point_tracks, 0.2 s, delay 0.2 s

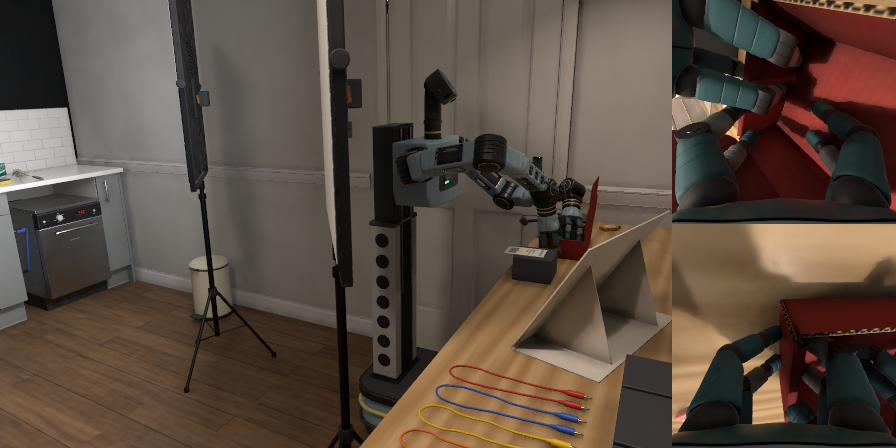R 732 88 1720, 28 92 28, 49 -38 78, 2, tips 19 -8 130, 19 11 130, -19 11 130, -19 -8 130. L 791 68 1730, -24 87 -44, 14 48 87, 67, tips 19 36 132, 19 -47 130, -19 -37 131, -19 34 131. Base. Camera 1392, -4 -97 -25
0: (546.9, 216.3, 1.687)
1: (552.0, 250.7, 1.712)
2: (553.1, 247.8, 1.729)
3: (0.019, -0.008, 0.130)
4: (0.019, 0.011, 0.130)
5: (-0.019, 0.011, 0.130)
6: (-0.019, -0.008, 0.130)
10: (570.0, 212.6, 1.783)
11: (565.5, 248.6, 1.768)
12: (572.1, 237.2, 1.693)
13: (0.019, 0.036, 0.132)
14: (0.019, -0.047, 0.130)
15: (-0.019, -0.037, 0.131)
16: (-0.019, 0.034, 0.131)
base: (0.000, 0.000, 0.000)

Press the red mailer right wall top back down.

0: (547.0, 217.7, 1.687)
1: (551.9, 251.8, 1.713)
2: (552.9, 249.3, 1.729)
3: (0.019, 0.015, 0.116)
4: (0.019, -0.026, 0.103)
5: (-0.019, -0.025, 0.103)
6: (-0.019, 0.028, 0.104)
10: (570.3, 213.9, 1.781)
11: (566.3, 249.0, 1.762)
12: (571.6, 240.8, 1.701)
13: (0.019, 0.037, 0.132)
14: (0.019, -0.004, 0.125)
16: (-0.019, 0.046, 0.131)
